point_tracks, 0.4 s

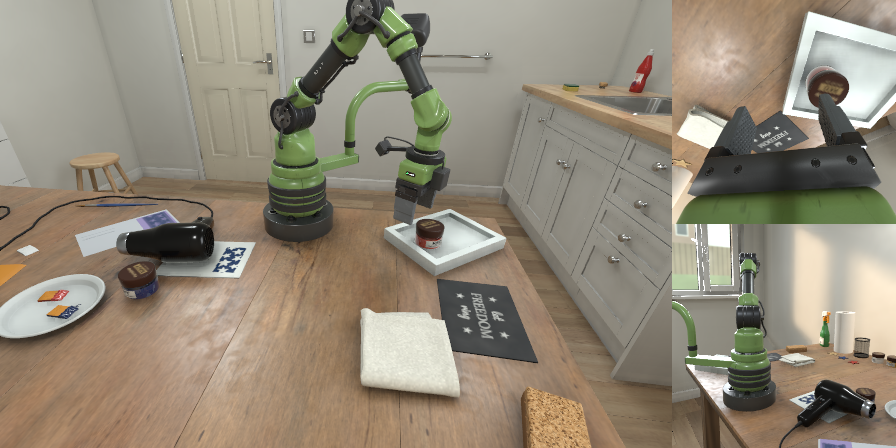R 157 -33 671, -6 85 52, 62 -38 69, 78. Camera 424, 0 -88 -48
0: (425.2, 148.6, 0.609)
1: (401.5, 215.7, 0.638)
2: (424.2, 198.5, 0.705)

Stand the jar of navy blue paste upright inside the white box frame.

0: (382.7, 163.4, 0.539)
1: (350.1, 233.4, 0.577)
2: (380.5, 212.9, 0.644)
